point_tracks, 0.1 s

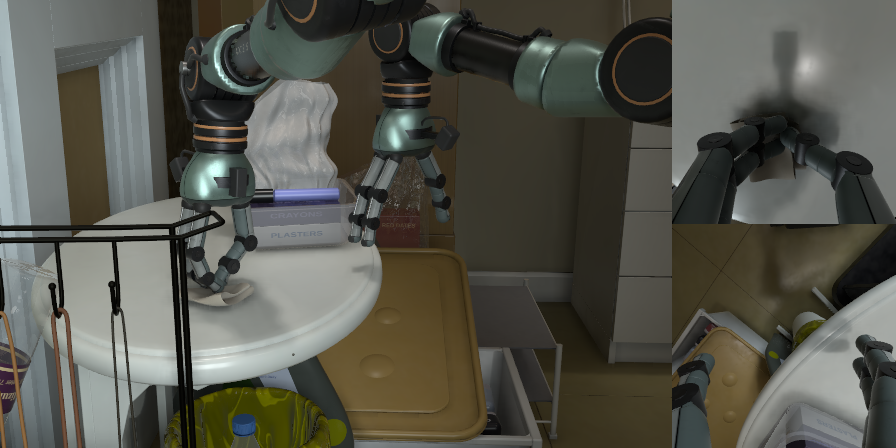R 86 -3 1039, 1 96 26, -75 18 -64, 126, tips 0 -75 146, 12 74 147, -12 74 147. L -137 62 936, -6 98 21, 72 -10 68, 0, tips 0 5 143, 12 -6 144, -12 -6 144. Camera 973, 0 -96 -27
0: (404.6, 126.5, 1.007)
1: (441.2, 210.8, 1.086)
2: (361.2, 231.4, 0.992)
3: (0.000, -0.075, 0.146)
4: (0.012, 0.074, 0.147)
5: (-0.012, 0.074, 0.147)
10: (218.3, 173.4, 0.911)
11: (222.2, 276.0, 0.943)
12: (207.8, 278.6, 0.929)
13: (0.000, 0.005, 0.143)
14: (0.012, -0.006, 0.144)
15: (-0.012, -0.006, 0.144)

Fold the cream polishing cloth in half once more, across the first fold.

0: (404.4, 126.6, 1.007)
1: (441.0, 210.9, 1.086)
2: (361.0, 231.5, 0.992)
10: (219.0, 176.2, 0.911)
11: (223.2, 278.7, 0.943)
12: (208.8, 281.3, 0.929)
13: (0.000, 0.002, 0.142)
14: (0.012, -0.003, 0.144)
15: (-0.012, -0.003, 0.145)
